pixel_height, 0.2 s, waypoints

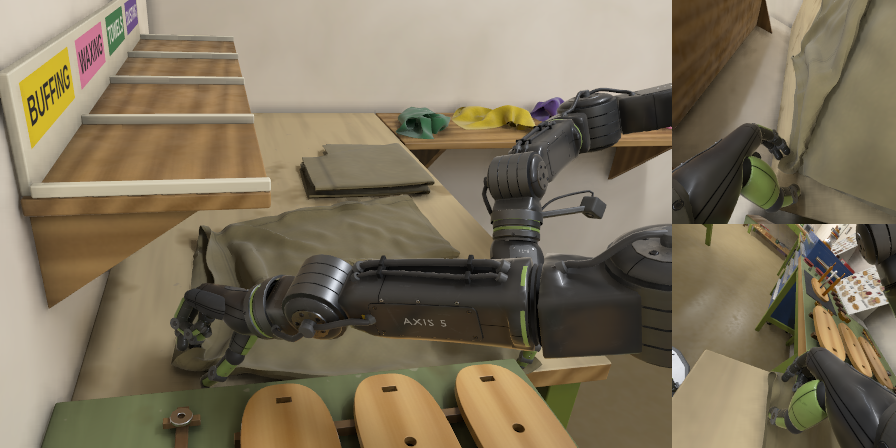R 266 460 599, 0 100 0, -6 0 -100, 25, tips 15 19 125, 15 75 125, 6 43 74, -10 40 66, -21 39 60. L -141 454 537, -51 86 -8, 53 24 -81, 43, tips 15 -18 124, 24 -75 125, 6 -76 125, -10 -40 67, -22 -40 59. Base. Camera 477, 2 44 90, 100 -5 0

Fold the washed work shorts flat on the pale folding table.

R516344016500500500491t500507499i500495500m500500501l500500501 L199359022500500500491t500495500i500504500m500505500r500500500l500500499 B500500500
